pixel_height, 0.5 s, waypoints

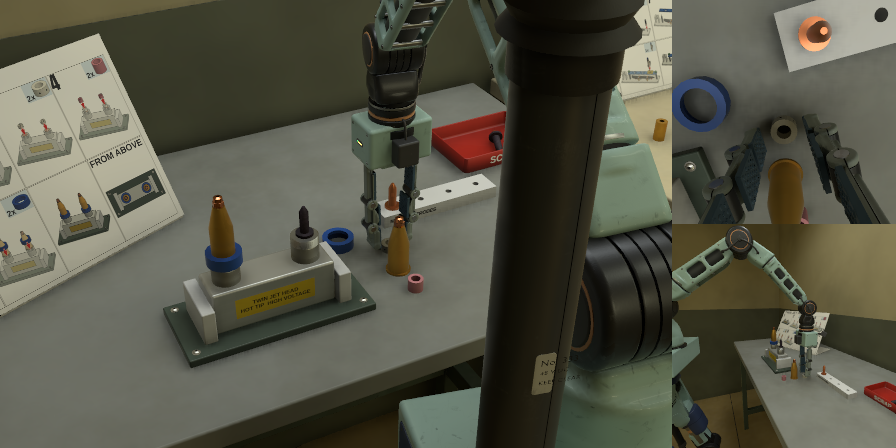R 63 739 1094, 0 100 -1, 91 0 42, 38. Base. Camera 775, -1 55 83, 100 2 0

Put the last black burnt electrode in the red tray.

R371173145500500500492 B500500500
